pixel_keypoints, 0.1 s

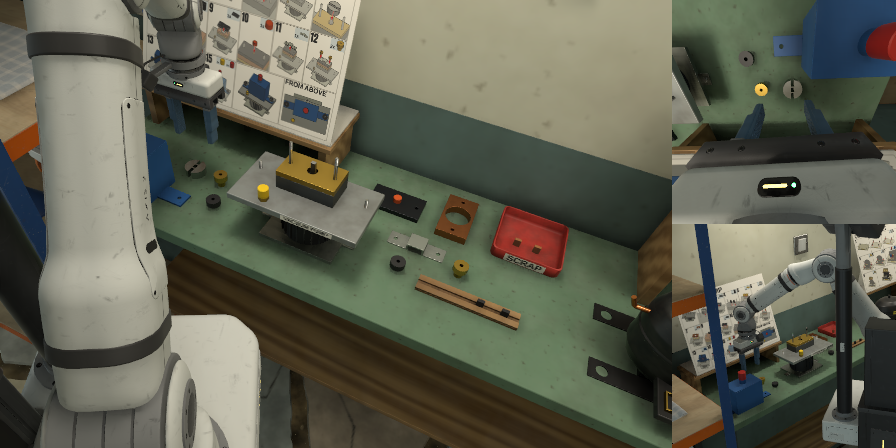R -253 -169 879, -7 69 72, -92 -32 21, 57. Base. Camera 648, 8 -68 -72

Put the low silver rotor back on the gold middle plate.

R347303545373396541341378540 B500500500
